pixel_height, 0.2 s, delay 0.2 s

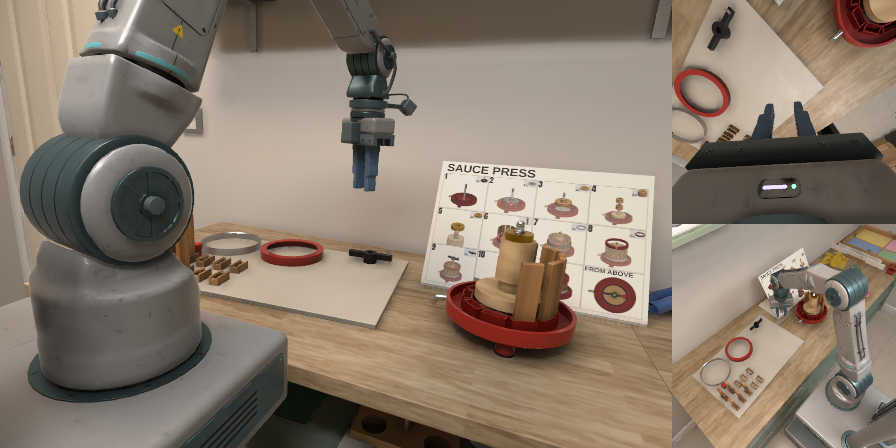R 58 109 757, 0 100 0, 49 -1 -87, 28. Base. Camera 344, 1 24 97, 100 -4 0

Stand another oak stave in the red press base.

R315179231501479500500 B500500500
